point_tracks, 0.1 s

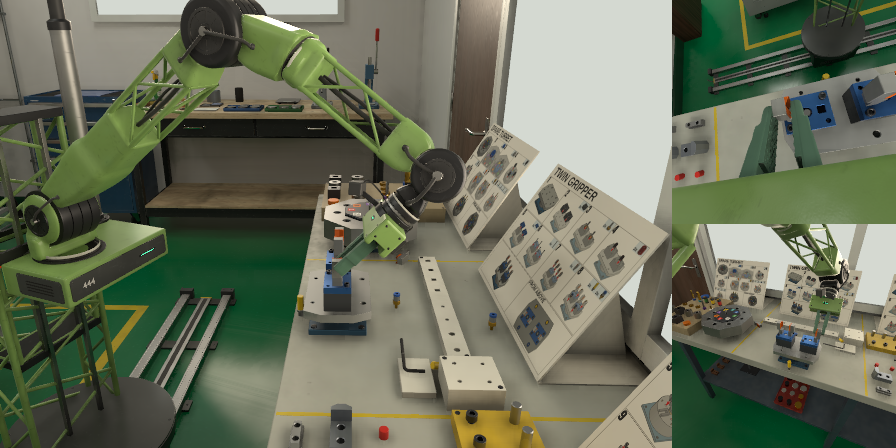R 1 80 904, -70 66 27, 2 -35 94, 17. Camera 535, 0 -94 -35
0: (384.9, 223.5, 0.872)
1: (335.3, 273.3, 0.886)
2: (335.8, 264.1, 0.922)

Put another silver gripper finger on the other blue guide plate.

0: (384.8, 223.6, 0.872)
1: (335.1, 275.3, 0.879)
2: (335.8, 262.3, 0.928)
